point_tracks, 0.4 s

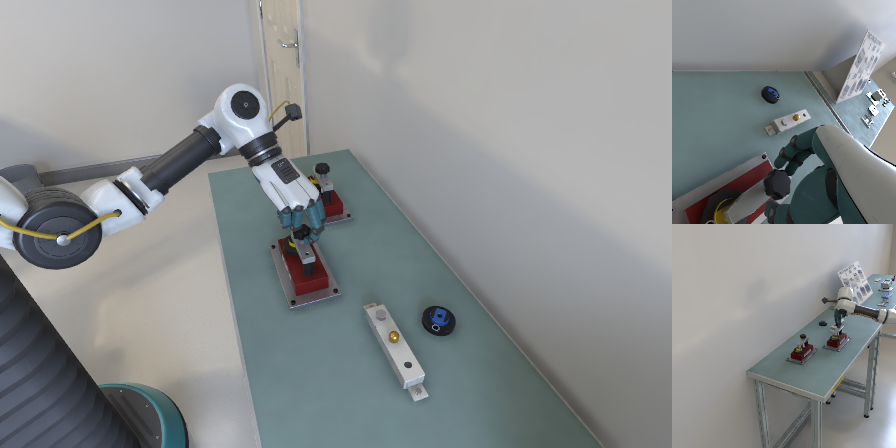R -63 9 680, -1 79 62, 78 39 -49, 36, tips 14 20 124, 24 71 126, 6 71 125, -10 42 56, -22 41 51. Base. Camera 548, 0 -79 -62
0: (296.3, 169.7, 0.606)
1: (288.8, 221.9, 0.694)
2: (311.6, 234.4, 0.667)
3: (0.014, 0.020, 0.124)
4: (0.024, 0.071, 0.126)
5: (0.006, 0.071, 0.125)
6: (-0.010, 0.042, 0.056)
7: (-0.022, 0.041, 0.051)
base: (0.000, 0.000, 0.000)

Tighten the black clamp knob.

0: (296.6, 169.6, 0.607)
1: (284.8, 230.4, 0.675)
2: (316.1, 225.9, 0.686)
3: (0.014, 0.021, 0.124)
4: (0.023, 0.073, 0.126)
5: (0.006, 0.072, 0.125)
6: (-0.010, 0.041, 0.064)
7: (-0.022, 0.040, 0.057)
